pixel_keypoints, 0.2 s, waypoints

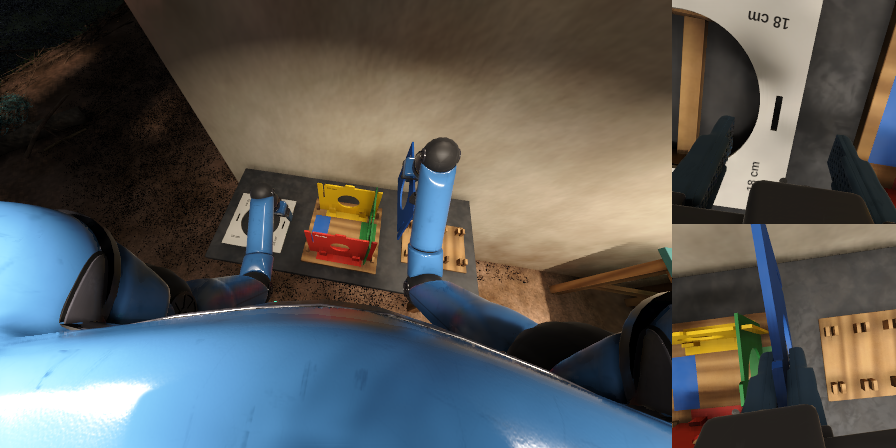R 238 -147 704, 7 0 100, 99 11 -7, 10. L -237 -34 956, 3 30 95, 98 16 -8, 76. Base. Camera 1725, 0 -45 -89

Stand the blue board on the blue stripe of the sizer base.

R567403486556420488562422488 L436471500455489500433484500 B500500500
